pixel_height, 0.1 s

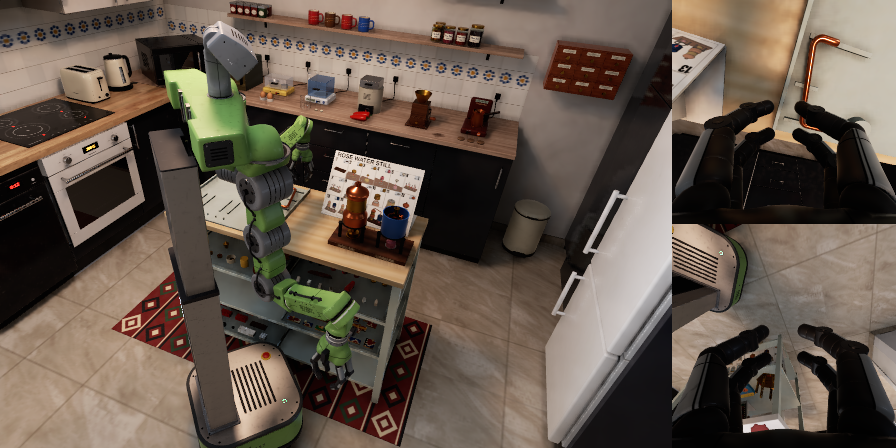R 45 1038 726, -6 100 -8, 78 0 -62, 31, tips 18 -24 147, 18 23 146, -18 24 147, -18 -24 146. L -103 974 1756, 0 100 -1, -99 0 13, 22, tips 19 19 146, 18 -19 146, -18 -19 146, -18 19 146. Base. Camera 1109, 3 58 82, 100 -6 0

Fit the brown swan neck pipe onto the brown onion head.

R329375071500500500499t500500500i500499500m500500500r500500500 L295181094501504500501t500500500i500500500m500500500r500500500 B500500500
